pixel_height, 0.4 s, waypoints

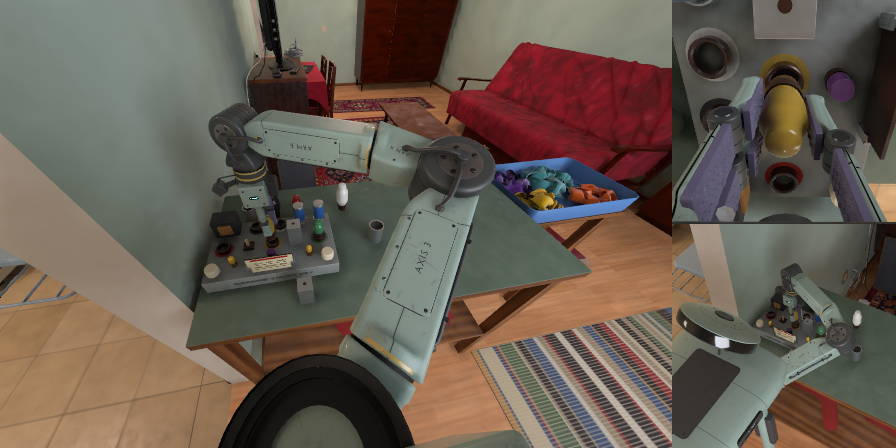R -177 410 403, 0 100 1, 18 1 -98, 28. Base. Camera 530, 0 71 70, 100 0 0

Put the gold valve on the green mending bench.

R265205173500500500492 B500500500
